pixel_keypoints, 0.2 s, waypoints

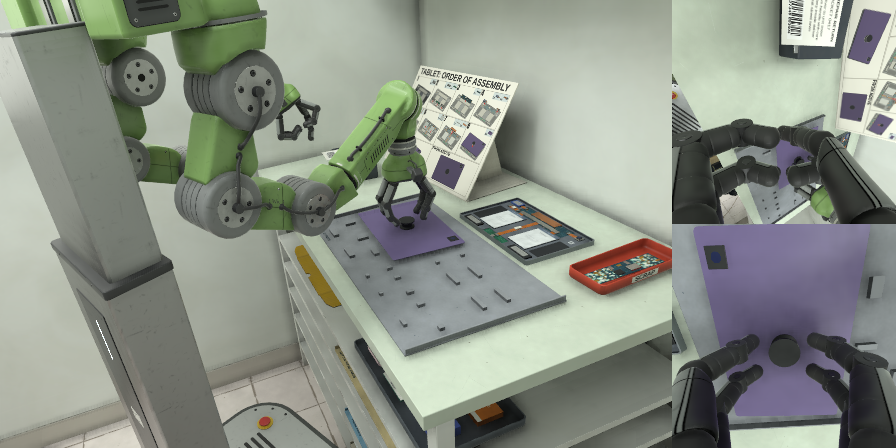R 159 -22 1108, 12 89 44, -96 22 -18, 47, tips 18 -32 147, 18 31 147, -18 31 147, -18 -31 147. L -69 -229 1279, 59 72 35, 79 -60 -9, 0, tips 0 0 147, 18 -11 108, -18 -11 108, -18 11 109. Base. Camera 540, -12 -89 -45

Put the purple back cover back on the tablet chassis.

R566413503584482504554493503t500501500i500501500m500501500r500499500 L444312500476364500470371500t500500500i500500500m500500500r500500500 B500500500
